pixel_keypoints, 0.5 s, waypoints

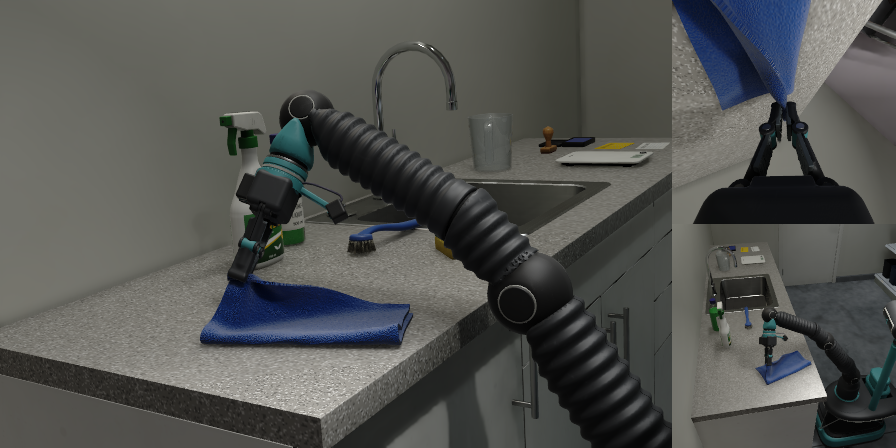R -126 62 1141, -37 90 -21, -13 -28 -95, 4. Camera 1282, -8 -97 -21

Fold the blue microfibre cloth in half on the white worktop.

R441461525409578517402571522
